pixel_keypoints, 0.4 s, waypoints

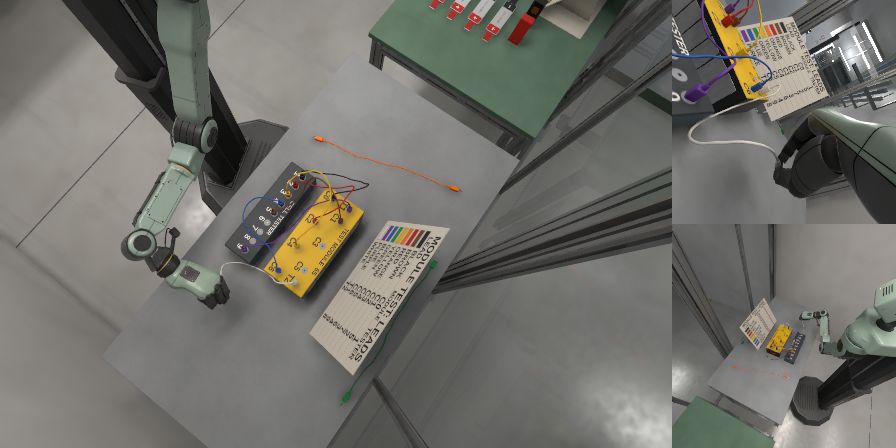R -331 211 1141, 15 67 72, 93 14 -33, 0, tips 19 44 147, 22 70 149, 8 54 75, -14 52 67. Base. Camera 1289, 0 -22 -98

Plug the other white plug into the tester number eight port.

R362561454383585471388589469t505531486i505469485m500500500r500501500 B500500500
